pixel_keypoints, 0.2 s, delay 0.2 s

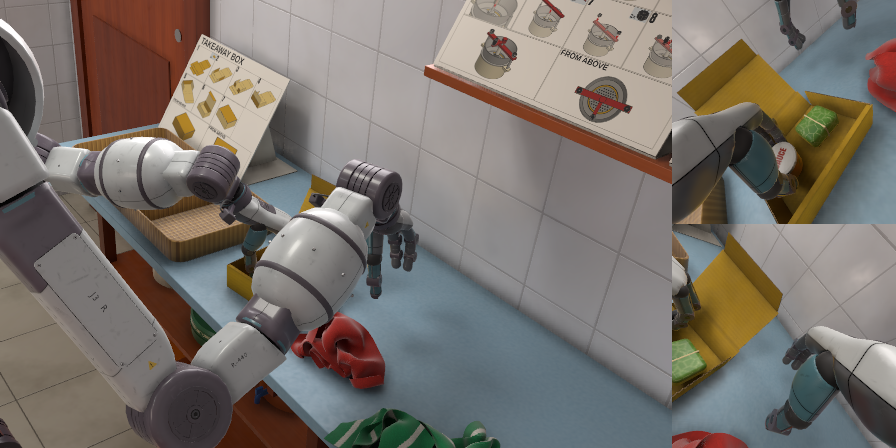R 97 92 1387, 4 90 44, 47 -41 79, 90, tips 21 3 153, 30 113 154, 6 113 154. L -132 92 1531, -8 86 51, -93 13 -36, 47, tips 22 -22 153, 30 -91 155, 6 -89 155. Base. Camera 893, 8 -86 -50

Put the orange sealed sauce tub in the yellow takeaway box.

R550486500538594498564552501t500500500i500500500m500500500 L438495502423572504448566500t501486498i500509498m500505499 B500500500
